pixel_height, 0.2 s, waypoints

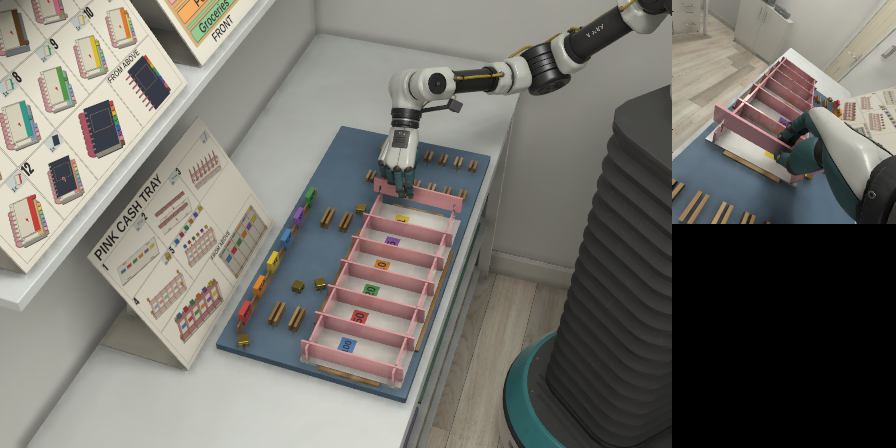R 129 1169 1291, 7 99 -15, -32 -12 -94, 0, tips 15 38 124, 23 53 125, 7 52 125, -10 43 56, -22 42 51. Base. Camera 1261, -2 70 71, 100 2 0

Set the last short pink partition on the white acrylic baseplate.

R407193086500500500500t501513495i499494498m499494496r501499500l501500500 B500500500
